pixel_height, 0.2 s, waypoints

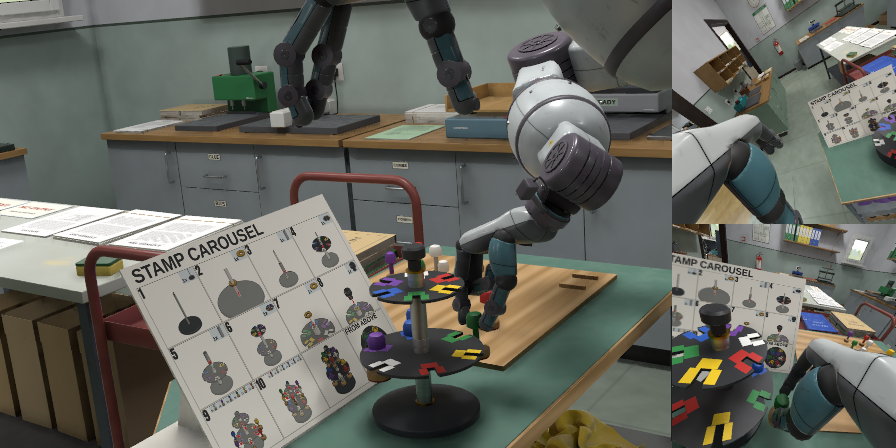R 156 474 1257, -28 94 -21, -60 0 80, 10, tips 21 37 153, 24 77 155, 9 56 79. L 32 101 817, 0 100 0, 93 0 -37, 119, tips 21 14 152, 30 -130 154, 6 -130 154. Base. Camera 590, -2 25 97, 100 10 0

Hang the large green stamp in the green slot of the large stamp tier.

R465316118500502500490t501507498i501492498m500500500 L383098489 B500500500
